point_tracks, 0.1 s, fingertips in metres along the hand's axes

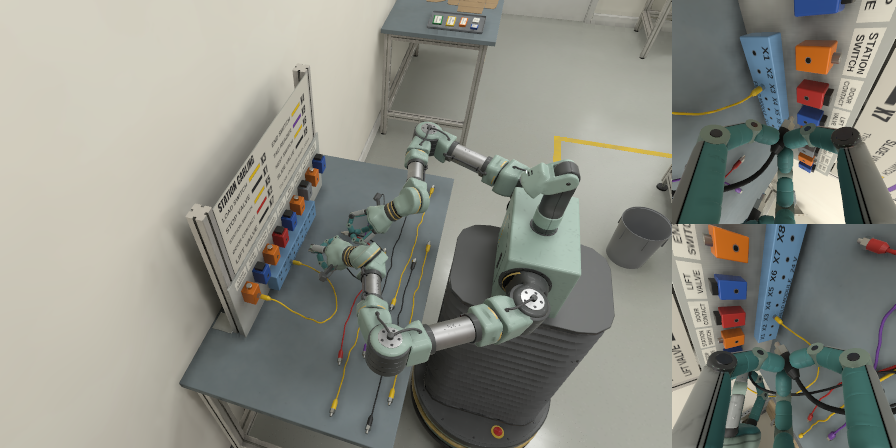R 48 31 1469, -77 42 48, 57 79 22, 10, tips 0 -8 132, 15 7 132, -13 7 132. L -56 83 1412, -63 -5 77, -73 -31 -61, 10, tips 0 8 132, 14 -7 133, -14 -7 132. Base. Camera 1299, -3 -66 -75
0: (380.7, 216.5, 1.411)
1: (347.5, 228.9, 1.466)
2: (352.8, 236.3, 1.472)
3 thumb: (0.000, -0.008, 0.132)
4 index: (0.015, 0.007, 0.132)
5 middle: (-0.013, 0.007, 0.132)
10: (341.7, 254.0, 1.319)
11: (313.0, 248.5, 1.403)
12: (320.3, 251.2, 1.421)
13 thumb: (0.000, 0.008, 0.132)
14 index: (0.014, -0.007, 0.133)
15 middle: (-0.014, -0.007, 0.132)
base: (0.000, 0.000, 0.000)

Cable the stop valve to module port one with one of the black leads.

0: (369.1, 230.1, 1.380)
1: (335.8, 245.9, 1.424)
2: (339.6, 250.7, 1.429)
3 thumb: (0.001, -0.008, 0.132)
4 index: (0.002, 0.004, 0.123)
5 middle: (-0.001, 0.005, 0.125)
10: (334.9, 268.5, 1.285)
11: (308.6, 257.9, 1.373)
12: (313.6, 259.7, 1.385)
14 index: (0.001, -0.004, 0.123)
15 middle: (-0.002, -0.005, 0.125)
